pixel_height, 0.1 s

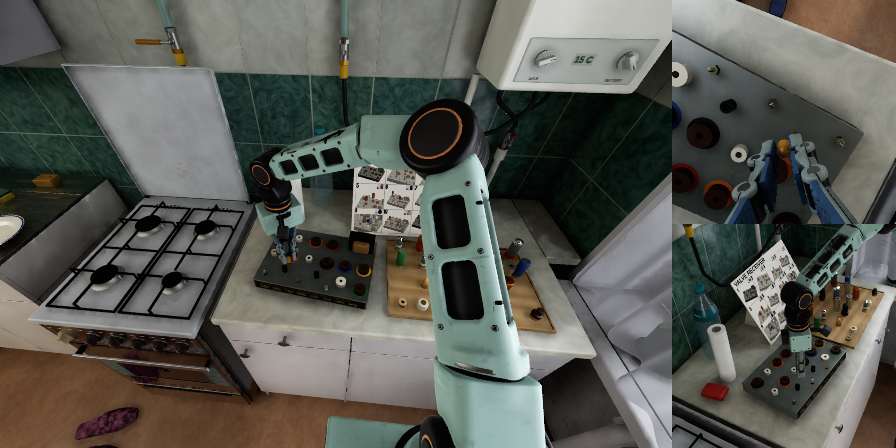R -135 586 486, 0 100 -1, -87 0 -50, 14. Base. Camera 711, 0 69 72, 100 0 0

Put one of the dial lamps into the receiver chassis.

R282255116501474501495 B500500500
